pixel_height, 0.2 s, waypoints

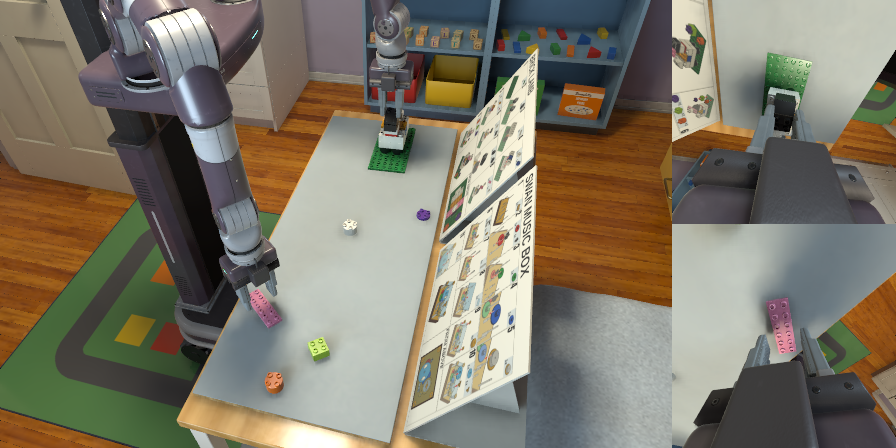R -202 816 640, 1 100 0, -81 0 -58, 46. L 91 718 1116, 1 100 1, -97 0 25, 28. Base. Camera 873, -4 70 71, 100 6 0

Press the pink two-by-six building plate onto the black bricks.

R259294057 L391110152500499502472 B500501500
